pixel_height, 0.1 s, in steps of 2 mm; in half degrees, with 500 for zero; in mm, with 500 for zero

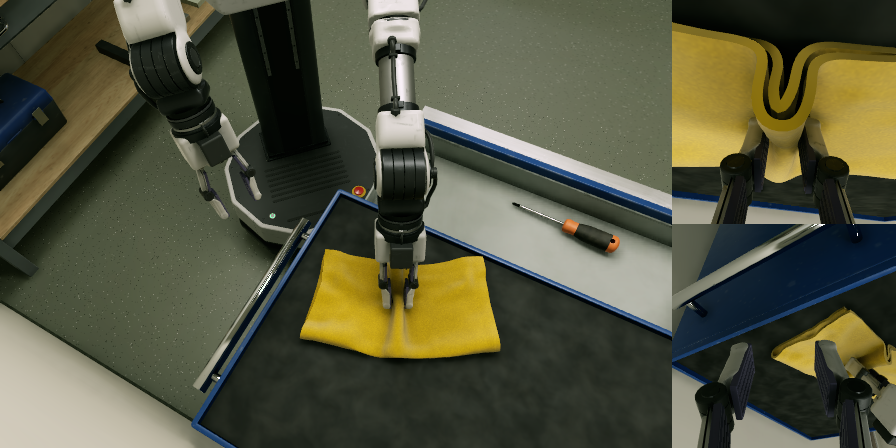R -183 653 406, 22 92 -31, 82 0 57, 42. L 57 782 295, -1 88 -48, 100 0 -1, 21. Camera 1766, -5 88 48, 100 5 0

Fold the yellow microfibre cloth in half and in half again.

R235198556 L396297490501500500490
